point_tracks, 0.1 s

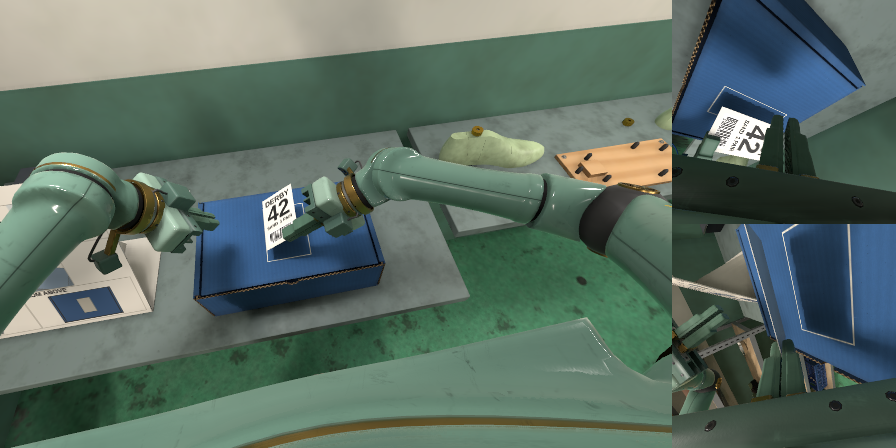R -80 16 546, -81 44 38, 55 35 76, 0. L -218 -4 526, 30 12 95, -63 -72 29, 4. Base. Head -12 57. Camera 650, 0 -54 -84
0: (345.6, 200.2, 0.500)
1: (286.1, 230.2, 0.538)
2: (293.6, 234.0, 0.554)
10: (145.5, 209.4, 0.412)
11: (203.8, 215.5, 0.529)
12: (211.1, 225.7, 0.522)
base: (0.000, 0.000, 0.000)
head: (-0.202, 1.000)

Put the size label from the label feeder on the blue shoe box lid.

0: (346.0, 202.0, 0.505)
1: (287.0, 231.6, 0.543)
2: (294.4, 235.3, 0.558)
10: (160.7, 200.8, 0.424)
11: (214.7, 214.1, 0.541)
12: (220.9, 226.0, 0.531)
head: (-0.205, 0.998)
